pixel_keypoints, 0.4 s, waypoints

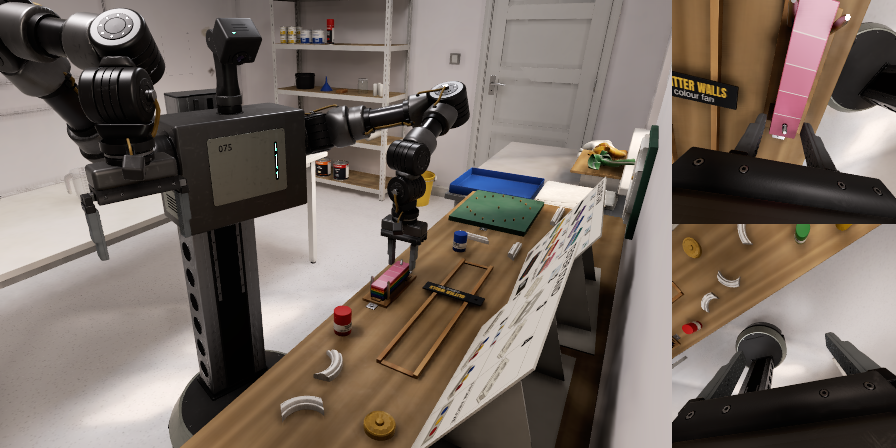R -285 23 675, 0 92 40, -77 25 -58, 110. L 175 102 1199, 0 92 40, -84 -21 50, 48. Base. Camera 622, 0 -92 -40

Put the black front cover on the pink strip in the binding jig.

R296405500 L569481490553539492580549489 B500500500
